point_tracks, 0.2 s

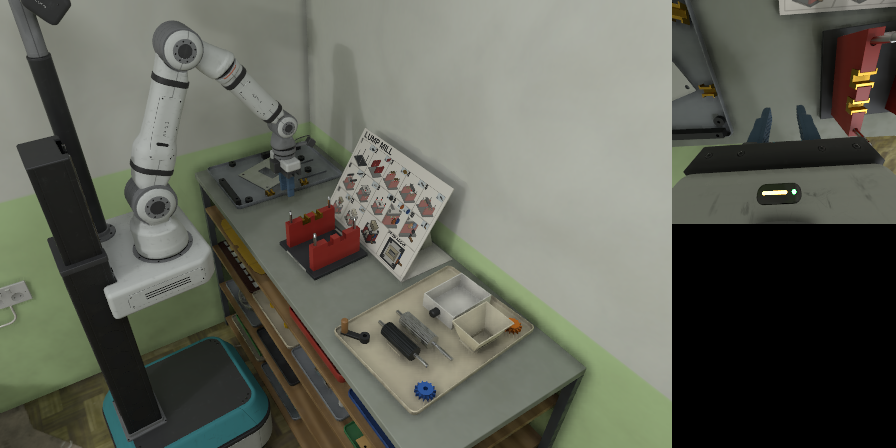R -152 -108 1637, 1 81 59, 54 49 -68, 35. Base. Camera 1018, 0 -80 -60
0: (283.8, 154.4, 1.566)
1: (282.1, 184.4, 1.656)
2: (290.6, 192.4, 1.618)
base: (0.000, 0.000, 0.000)

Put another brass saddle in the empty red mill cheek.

0: (275.5, 146.1, 1.613)
1: (274.4, 175.4, 1.704)
2: (281.9, 183.3, 1.666)
